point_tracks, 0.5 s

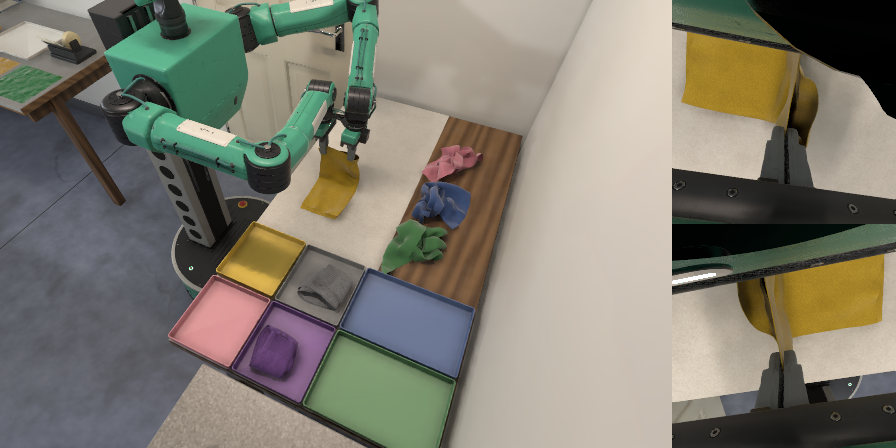R -39 -248 1316, 2 65 76, -39 70 -60, 2. L 50 -221 1292, -7 63 77, 39 -70 60, 2. Base. Camera 1013, 0 -61 -79
0: (321.6, 117.6, 1.226)
1: (324.6, 146.6, 1.323)
2: (321.9, 150.5, 1.310)
10: (354.2, 125.0, 1.199)
11: (351.4, 153.2, 1.298)
12: (349.0, 157.2, 1.285)
base: (0.000, 0.000, 0.000)

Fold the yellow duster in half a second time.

0: (317.6, 121.2, 1.204)
1: (321.3, 149.4, 1.304)
2: (318.6, 153.5, 1.292)
10: (350.7, 129.0, 1.175)
11: (348.9, 156.6, 1.276)
12: (346.6, 160.6, 1.265)
